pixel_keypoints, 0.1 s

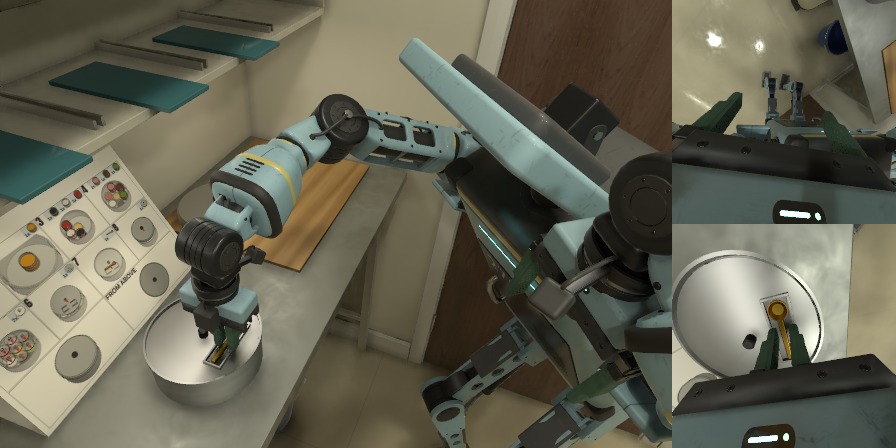R -184 195 774, -4 78 63, 92 27 -28, 16. L 217 114 472, -10 63 77, -27 -76 59, 110. Base. Camera 1582, 4 -78 -63

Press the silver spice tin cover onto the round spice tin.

R382598499381665501402677498 L775566500 B500500500
